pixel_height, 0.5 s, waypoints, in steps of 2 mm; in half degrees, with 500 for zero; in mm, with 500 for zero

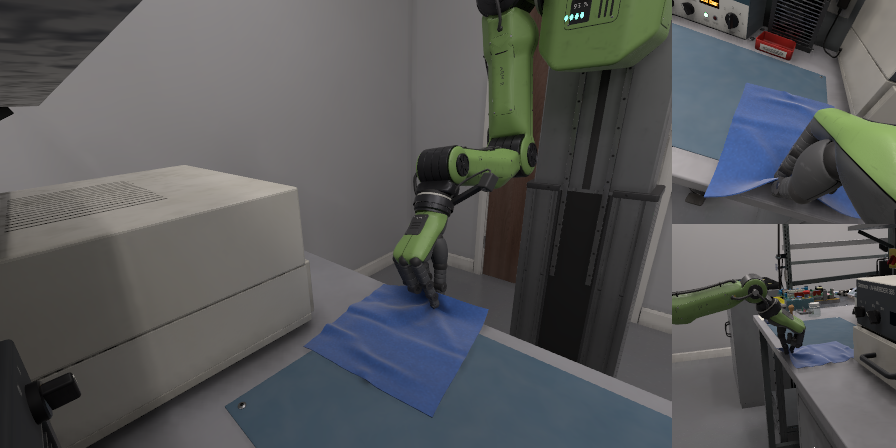R 139 298 474, 21 96 -17, -82 8 -57, 0, tips 14 38 125, 17 51 126, 6 45 65, -10 42 57. Camera 1182, -2 32 95, 100 7 0

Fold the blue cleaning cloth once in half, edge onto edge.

R435300439519472500501t501511496i501492497m500500500r500500500
